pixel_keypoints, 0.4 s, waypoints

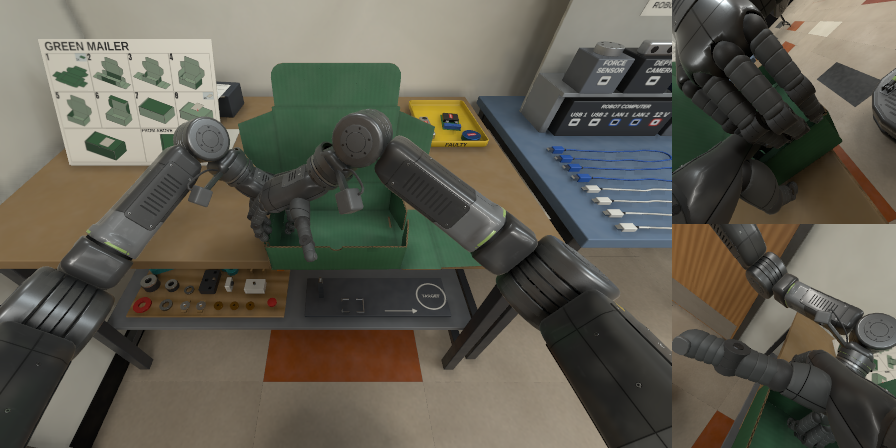R -90 18 521, -12 68 73, -99 -8 -9, 63, tips 122 2 32, 22 81 124, 4 78 124, -13 81 122, -27 83 109. L -123 6 626, -5 65 76, -100 -3 -4, 29, tips 15 -25 124, 21 -69 125, 4 -69 125, -12 -70 121, -28 -70 109. Base. Head 0 37. Camera 1261, 0 -69 -73

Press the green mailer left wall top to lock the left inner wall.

R449446529476524521426521526t500499500i499500501m501504503r500501500l500500500 L434439502428502501454503502t500502500i500500500m500500500r500500500l500498500 B500500500
